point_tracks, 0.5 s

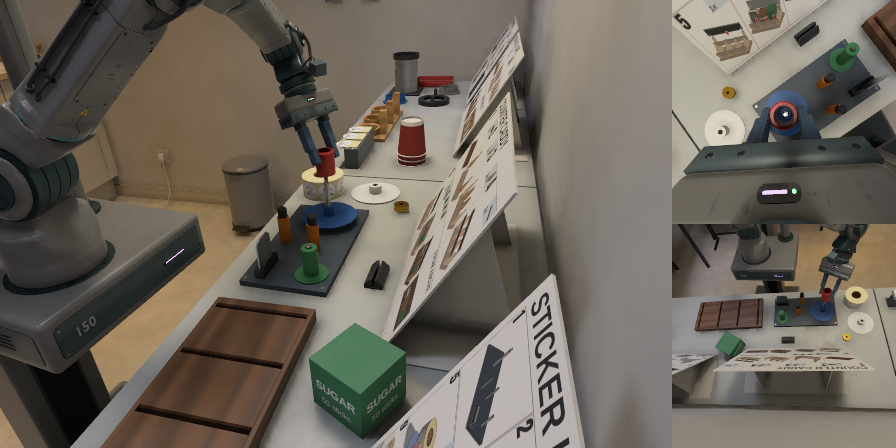R -22 -133 908, 36 93 12, -74 36 -56, 37. Camera 1235, -6 -87 -48
0: (300.8, 95.7, 0.893)
1: (334.3, 150.6, 0.924)
2: (312.3, 158.7, 0.892)

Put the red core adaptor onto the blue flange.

0: (304.2, 129.2, 0.925)
1: (330.0, 184.1, 0.944)
2: (322.3, 187.3, 0.933)
